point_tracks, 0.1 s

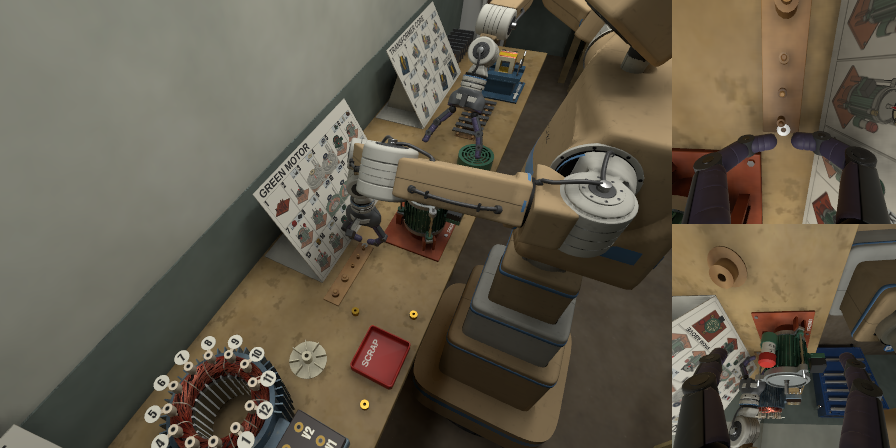R 314 -213 1048, -23 90 36, 82 38 -43, 126, tips 0 -75 146, 0 74 147. L 79 51 1065, 9 65 75, -91 -26 33, 14, tips 0 16 129, 0 -15 129. Base. Camera 862, -9 -65 -76
0: (466.4, 99.1, 1.005)
1: (426.0, 136.6, 1.079)
2: (477.2, 152.3, 1.017)
3: (0.000, -0.075, 0.146)
4: (0.000, 0.074, 0.147)
10: (362.2, 212.2, 0.975)
11: (358.0, 239.8, 1.071)
12: (369.5, 243.2, 1.060)
13: (0.000, 0.016, 0.129)
14: (0.000, -0.015, 0.129)
base: (0.000, 0.000, 0.000)

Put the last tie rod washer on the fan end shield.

0: (466.4, 99.1, 1.005)
1: (426.0, 136.7, 1.079)
2: (477.1, 152.3, 1.017)
10: (362.4, 213.9, 0.979)
11: (358.1, 241.1, 1.076)
12: (369.7, 244.5, 1.064)
13: (0.000, 0.017, 0.130)
14: (0.000, -0.016, 0.130)
